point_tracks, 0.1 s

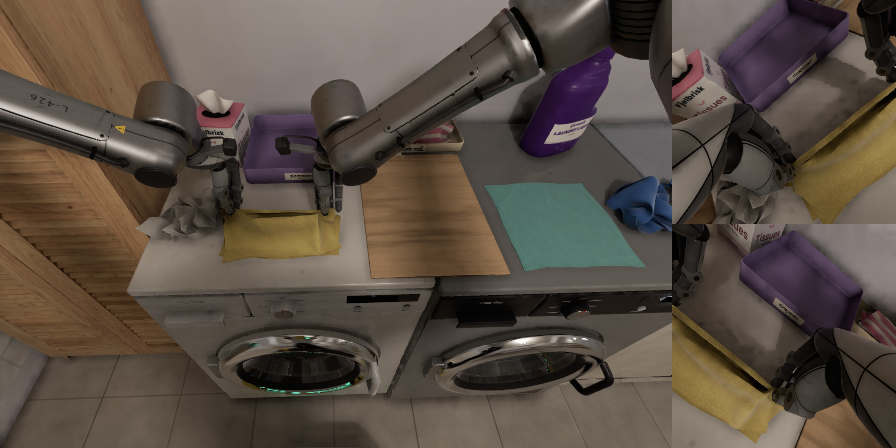R -22 -33 661, 0 86 50, -10 -50 86, 0, tips 18 47 133, 26 60 136, 6 58 135, -11 53 131. L -215 -32 661, 0 86 51, -10 51 -86, 0, tips 18 -47 132, 25 -61 135, 6 -58 135, -11 -56 131. Base. Head 0 49. Camera 553, 0 -66 -76
0: (323.4, 149.2, 0.601)
1: (324.8, 209.2, 0.653)
2: (324.0, 204.7, 0.670)
3: (0.018, 0.047, 0.133)
4: (0.026, 0.060, 0.136)
5: (0.006, 0.058, 0.135)
6: (-0.011, 0.053, 0.131)
10: (218.2, 149.7, 0.600)
11: (227.3, 209.6, 0.653)
12: (231.0, 205.0, 0.670)
13: (0.018, -0.047, 0.132)
14: (0.025, -0.061, 0.135)
15: (0.006, -0.058, 0.135)
16: (-0.011, -0.056, 0.131)
base: (0.000, 0.000, 0.000)
head: (0.000, 0.851)

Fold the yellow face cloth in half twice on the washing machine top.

0: (323.7, 148.4, 0.621)
1: (325.0, 207.5, 0.669)
2: (324.3, 203.4, 0.686)
3: (0.019, 0.063, 0.126)
4: (0.023, 0.048, 0.131)
5: (0.006, 0.053, 0.133)
10: (222.0, 148.9, 0.620)
11: (229.9, 207.9, 0.669)
12: (233.6, 203.7, 0.686)
13: (0.019, -0.059, 0.127)
14: (0.023, -0.051, 0.131)
15: (0.006, -0.054, 0.132)
